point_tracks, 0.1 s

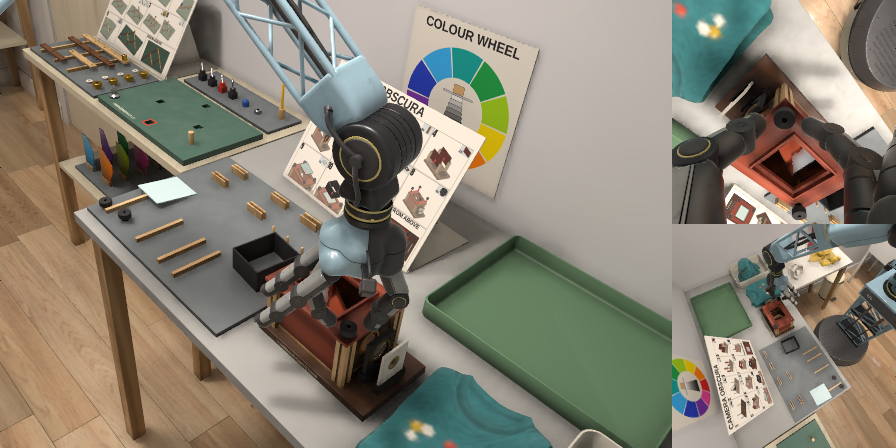R 21 131 862, -10 80 59, -99 -9 -4, 37, tips 0 -31 177, 30 121 160, 0 29 179, -30 121 160. Camera 768, 10 -80 -59
0: (360.2, 249.5, 0.791)
1: (369.7, 316.0, 0.863)
2: (330.1, 312.6, 0.861)
3: (0.000, -0.031, 0.177)
4: (0.030, 0.121, 0.160)
5: (0.000, 0.029, 0.179)
6: (-0.030, 0.121, 0.160)

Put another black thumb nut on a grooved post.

0: (360.2, 249.5, 0.791)
1: (398.5, 318.5, 0.865)
2: (300.9, 310.0, 0.859)
3: (0.000, -0.081, 0.180)
4: (0.030, 0.097, 0.175)
5: (0.000, 0.079, 0.181)
6: (-0.030, 0.097, 0.175)
